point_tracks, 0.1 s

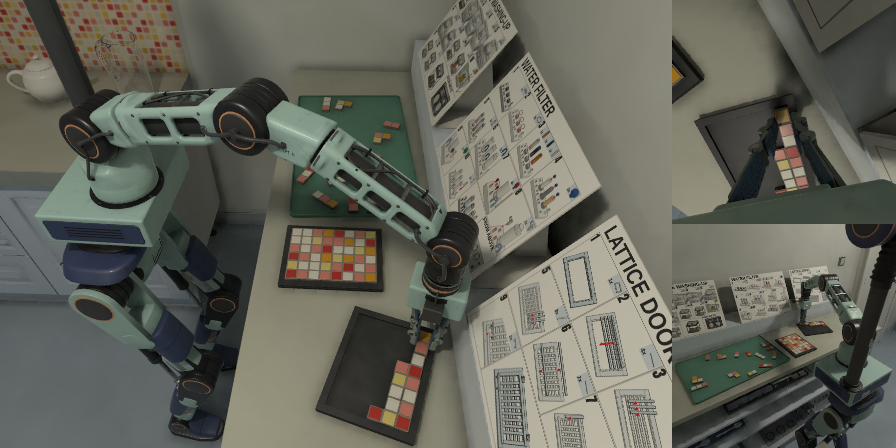R 172 218 888, -1 69 73, 94 25 -23, 24. Base. Camera 835, 1 -69 -73
0: (434.0, 300.6, 0.801)
1: (412.8, 332.3, 0.893)
2: (435.2, 339.2, 0.883)
base: (0.000, 0.000, 0.000)

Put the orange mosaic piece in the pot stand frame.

0: (433.3, 300.1, 0.802)
1: (413.6, 332.2, 0.893)
2: (433.2, 338.3, 0.884)
